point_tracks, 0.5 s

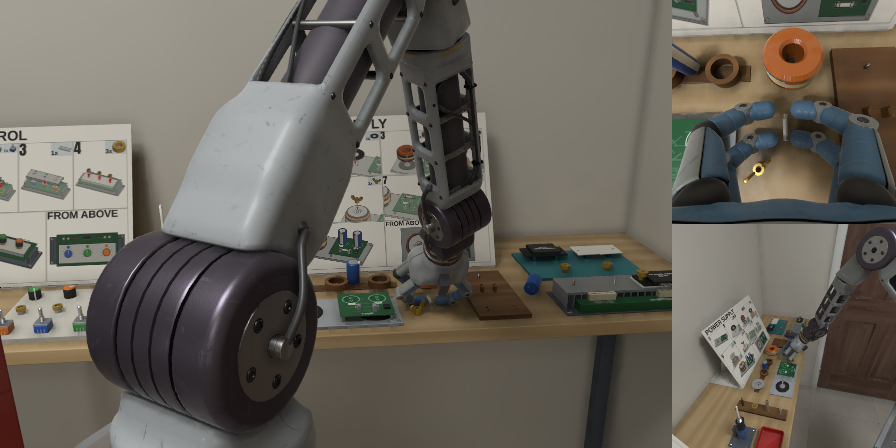R 158 120 1089, -2 53 85, 100 -4 5, 14, tips 19 -15 131, 18 15 131, -18 15 130, -18 -15 130. Base. Camera 476, -2 -95 -32
0: (438.3, 258.6, 0.988)
1: (417.6, 293.2, 1.088)
2: (437.2, 292.3, 1.090)
3: (0.019, -0.015, 0.131)
4: (0.018, 0.015, 0.131)
5: (-0.018, 0.015, 0.130)
6: (-0.018, -0.015, 0.130)
base: (0.000, 0.000, 0.000)

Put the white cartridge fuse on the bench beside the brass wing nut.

0: (440.2, 265.1, 0.981)
1: (418.1, 292.2, 1.088)
2: (437.7, 291.4, 1.089)
5: (-0.018, 0.015, 0.131)
6: (-0.018, -0.015, 0.131)
